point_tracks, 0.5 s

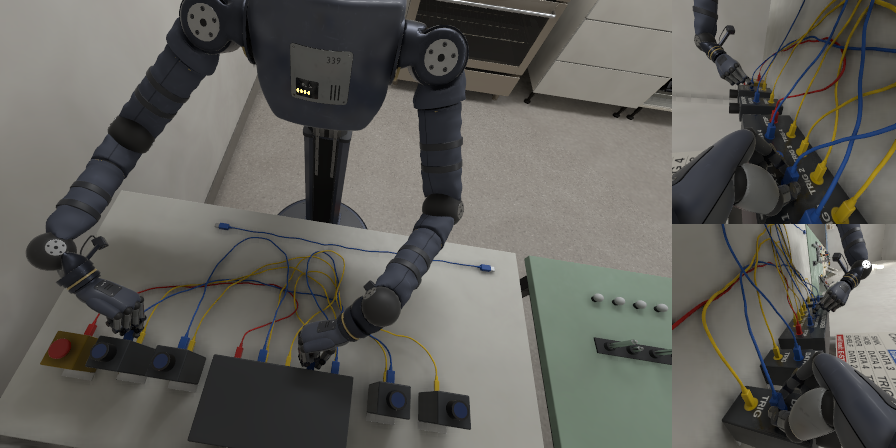R -455 235 700, -8 93 36, 100 7 4, 4, tips 19 34 124, 15 63 126, 7 45 63, -10 43 56, -22 42 51. L -51 302 695, -19 91 37, 97 23 -7, 4, tips 19 -35 125, 16 -63 126, 7 -45 63, -10 -43 56, -22 -42 51. Base. Camera 850, 7 -48 -87
0: (118.4, 283.2, 0.658)
1: (121.8, 330.2, 0.700)
2: (133.2, 330.8, 0.701)
3: (0.019, 0.034, 0.124)
4: (0.015, 0.063, 0.126)
5: (0.007, 0.045, 0.063)
6: (-0.010, 0.043, 0.056)
7: (-0.022, 0.042, 0.051)
10: (321.1, 318.0, 0.651)
11: (316.8, 363.5, 0.694)
12: (306.0, 360.5, 0.696)
13: (0.019, -0.035, 0.125)
14: (0.016, -0.063, 0.126)
15: (0.007, -0.045, 0.063)
16: (-0.010, -0.043, 0.056)
17: (-0.022, -0.042, 0.051)
base: (0.000, 0.000, 0.000)

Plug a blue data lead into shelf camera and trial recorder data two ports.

0: (118.3, 281.8, 0.656)
1: (119.0, 328.9, 0.698)
2: (135.6, 329.8, 0.699)
3: (0.016, 0.026, 0.124)
4: (0.015, 0.068, 0.125)
5: (0.006, 0.044, 0.069)
6: (-0.010, 0.041, 0.061)
7: (-0.021, 0.040, 0.057)
10: (322.4, 316.7, 0.649)
11: (320.8, 363.2, 0.692)
12: (304.6, 358.8, 0.695)
13: (0.017, -0.025, 0.125)
14: (0.015, -0.069, 0.125)
15: (0.007, -0.044, 0.070)
16: (-0.010, -0.041, 0.061)
17: (-0.021, -0.040, 0.055)
